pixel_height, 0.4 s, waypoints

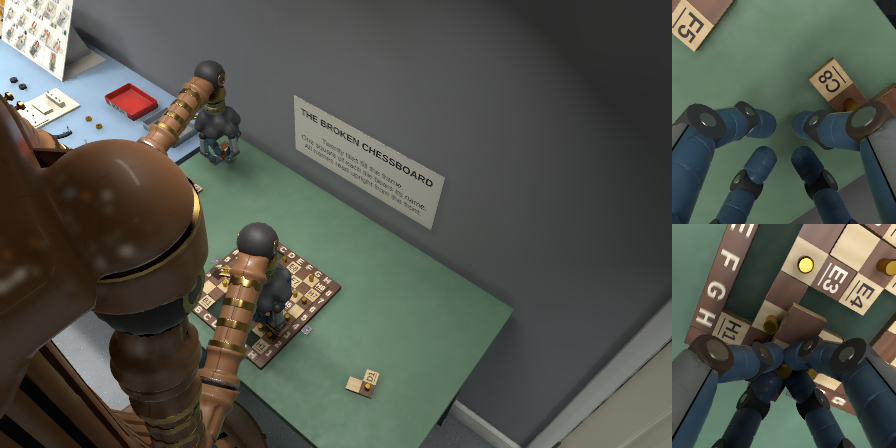R -128 1125 652, 1 100 0, 83 -1 56, 7, tips 0 -14 178, 13 0 178, -1 13 178, -14 0 178. L -313 1131 1215, 0 100 -1, -75 1 66, 26, tips 0 23 179, 23 0 179, 0 -23 179, -23 0 179. Base. Camera 1202, 2 77 64, 100 -3 0

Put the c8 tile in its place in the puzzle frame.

R239319067500502501493t500510494i485500491m501485491r515500491 L220143057501540499501t500500500i501500500m500499500r499500500 B500500500
